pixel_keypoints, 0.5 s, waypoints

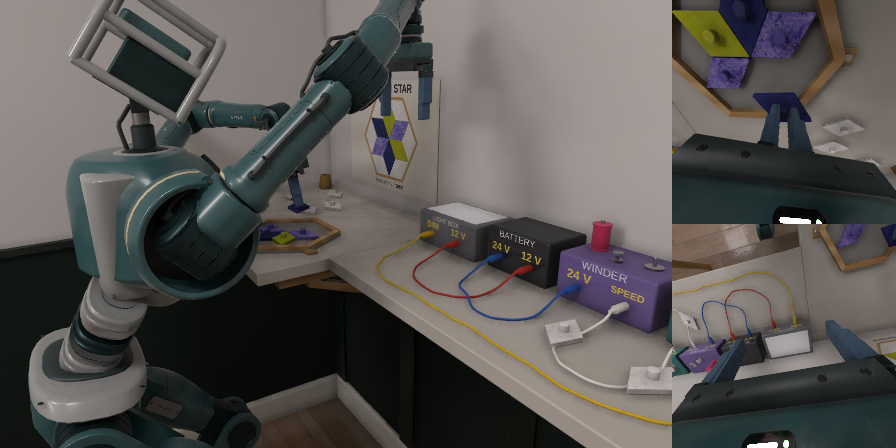R 130 -215 947, 3 96 29, -49 -24 84, 110. L -95 -58 1232, 21 92 33, -27 -27 92, 12. Base. Camera 373, -3 -96 -29

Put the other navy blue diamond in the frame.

R567232500 L440414492451482489452486494 B500500500
